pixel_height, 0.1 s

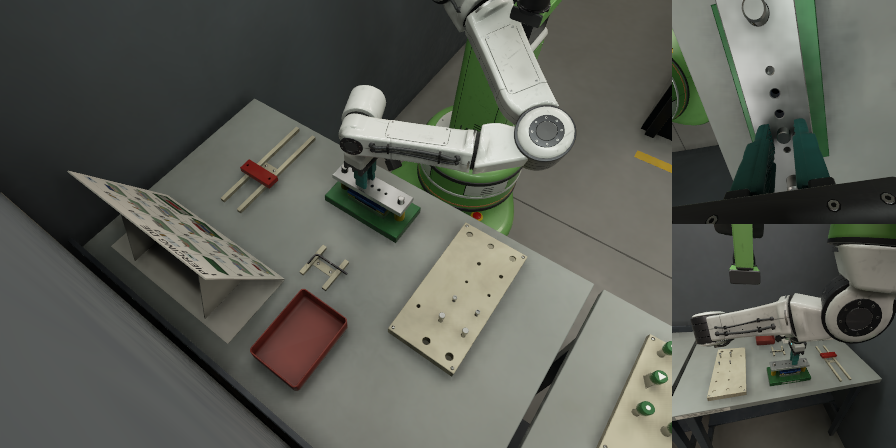R 15 889 682, 0 100 0, -61 0 -79, 22. Base. Camera 993, -5 85 53, 100 6 0

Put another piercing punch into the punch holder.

R366176120500500500500 B500500500
